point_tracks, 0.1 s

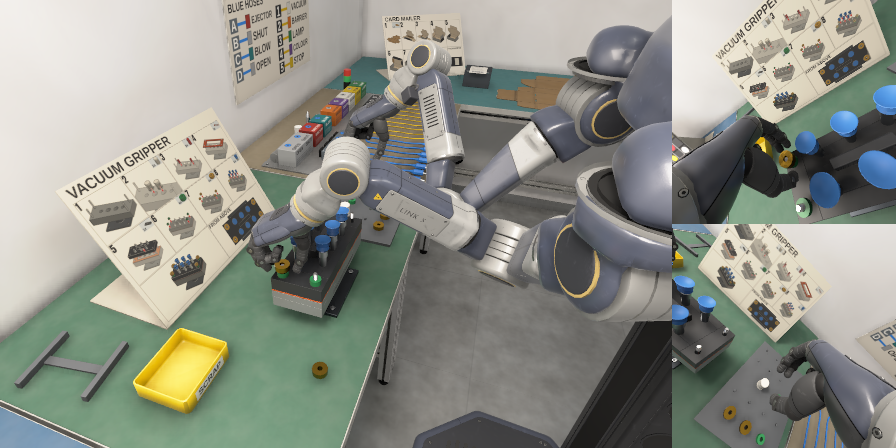R 66 -154 947, -1 82 57, -98 -12 16, 32, tips 15 23 124, 24 70 125, 7 70 126, -10 40 66, -21 39 60. L -92 69 731, 0 82 57, 97 14 -21, 36, tips 15 -22 124, 23 -72 126, 7 -73 126, -10 -41 66, -21 -39 59. Base. Camera 1411, 0 -82 -57
0: (367.3, 102.2, 0.878)
1: (376.0, 155.7, 0.943)
2: (352.9, 153.5, 0.951)
3: (0.015, 0.023, 0.124)
4: (0.024, 0.070, 0.125)
5: (0.007, 0.070, 0.126)
6: (-0.010, 0.040, 0.066)
7: (-0.021, 0.039, 0.060)
10: (276.1, 204.2, 0.663)
11: (297.2, 265.2, 0.725)
12: (266.9, 260.1, 0.737)
13: (0.015, -0.022, 0.124)
14: (0.023, -0.072, 0.126)
15: (0.007, -0.073, 0.126)
16: (-0.010, -0.041, 0.066)
17: (-0.021, -0.039, 0.059)
base: (0.000, 0.000, 0.000)

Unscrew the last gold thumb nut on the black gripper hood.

0: (367.0, 102.2, 0.879)
1: (375.8, 155.7, 0.944)
2: (352.8, 153.5, 0.952)
3: (0.015, 0.024, 0.124)
5: (0.007, 0.071, 0.126)
6: (-0.010, 0.040, 0.065)
10: (275.7, 204.2, 0.663)
11: (293.0, 269.3, 0.717)
12: (270.6, 256.0, 0.746)
